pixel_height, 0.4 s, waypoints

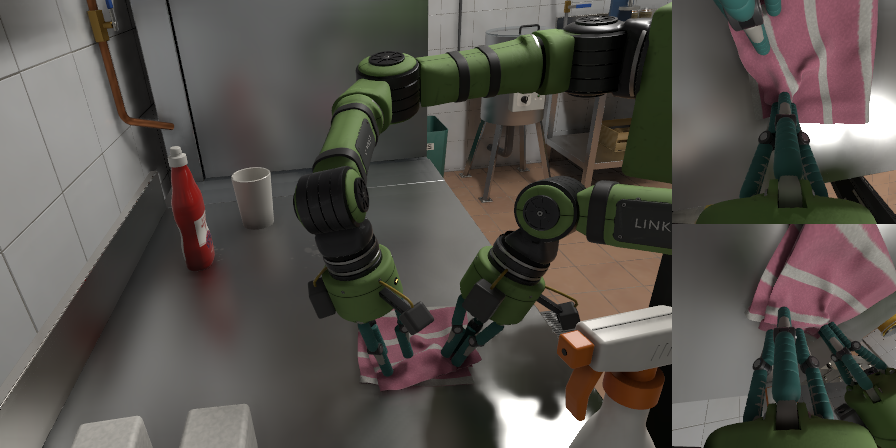R 37 440 482, 25 97 3, 39 -13 91, 27. L 122 456 496, -40 91 7, -30 -21 93, 6. Camera 476, -3 46 89, 100 7 0

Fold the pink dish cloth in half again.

R389365016500499500500 L455352018500500500502
